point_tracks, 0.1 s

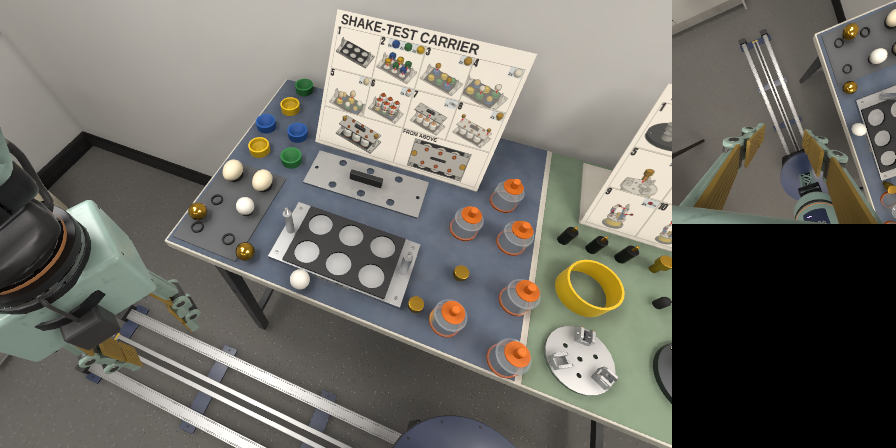R -252 158 500, 0 53 85, 79 -52 33, 75. Base. Camera 680, 0 -52 -86
0: (110.3, 307.4, 0.398)
1: (123.1, 356.8, 0.484)
2: (187.0, 314.7, 0.515)
base: (0.000, 0.000, 0.000)

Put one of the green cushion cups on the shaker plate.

0: (134.3, 272.5, 0.421)
1: (141.4, 320.2, 0.512)
2: (204.5, 289.3, 0.536)
